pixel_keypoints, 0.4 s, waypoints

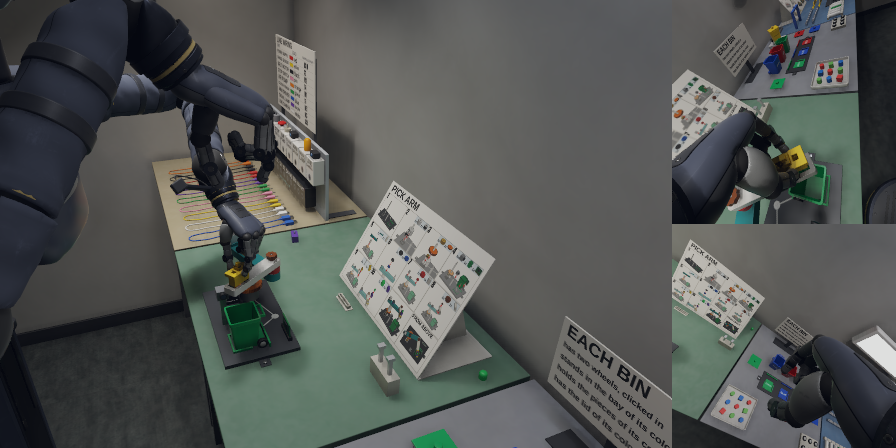R -113 -58 603, -1 88 47, 93 -16 33, 23, tips 14 21 124, 15 74 125, 6 43 74, -10 40 66, -21 39 59. L -205 91 1066, -10 95 28, -84 -23 48, 12, tips 15 -28 124, 15 -66 126, 6 -45 63, -10 -44 55, -22 -42 51. Base. Camera 788, 1 -88 -47

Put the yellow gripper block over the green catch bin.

R395271500384429499423422501t500500500i500500500m500500499r500500500l500500500 L404484501398565498404568503t501489497i502513497m500501501r500500500l500500500 B500500500
